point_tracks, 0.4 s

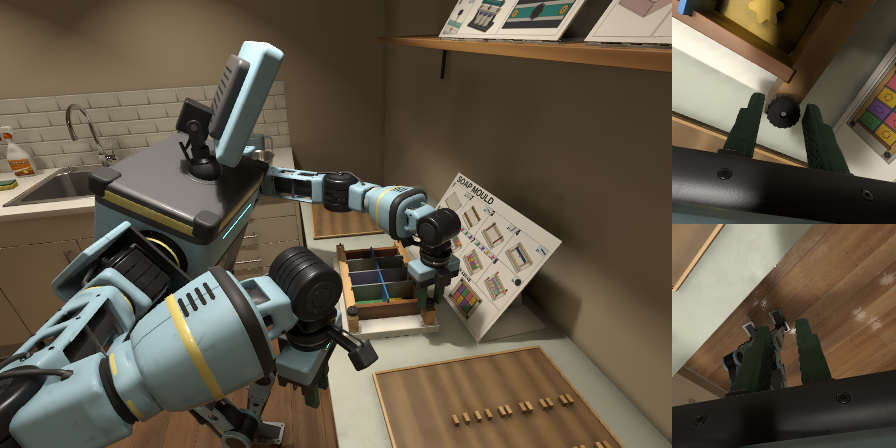R -29 251 520, 4 87 49, -38 47 -79, 22. L 228 188 836, 4 87 49, 92 -23 32, 36. Base. Camera 674, -4 -87 -49
0: (309.6, 332.7, 0.461)
1: (321.5, 377.5, 0.537)
2: (309.7, 401.1, 0.503)
10: (433.4, 259.8, 0.776)
11: (437.9, 296.6, 0.845)
12: (418.9, 303.4, 0.827)
base: (0.000, 0.000, 0.000)

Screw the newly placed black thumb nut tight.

0: (309.6, 332.9, 0.461)
1: (321.4, 377.6, 0.537)
2: (309.7, 401.2, 0.503)
10: (433.2, 259.6, 0.776)
11: (432.2, 299.0, 0.837)
12: (424.5, 300.5, 0.834)
